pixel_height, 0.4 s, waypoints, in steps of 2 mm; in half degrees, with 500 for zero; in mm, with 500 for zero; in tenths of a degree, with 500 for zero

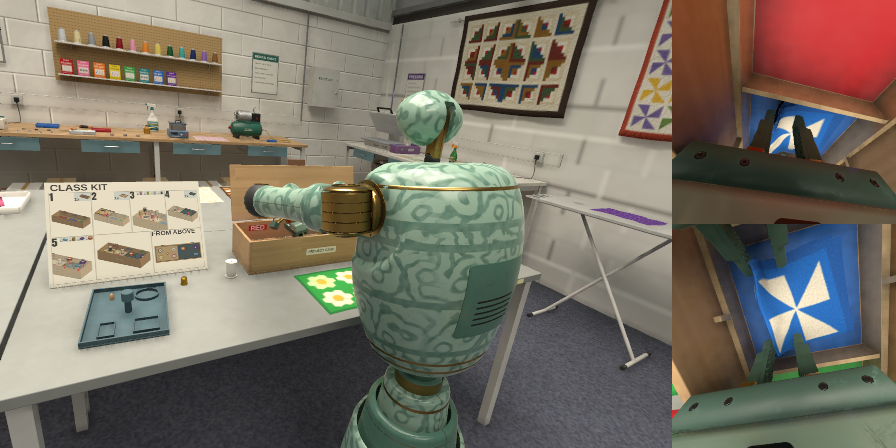R 9 522 1324, -15 98 -10, -51 1 86, 27. L -79 522 1272, 24 96 14, -51 0 86, 26. Base. Camera 1368, 3 31 95, 99 -10 0

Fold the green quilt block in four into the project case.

R326217478501500500518 L302218480500500501518 B500500500
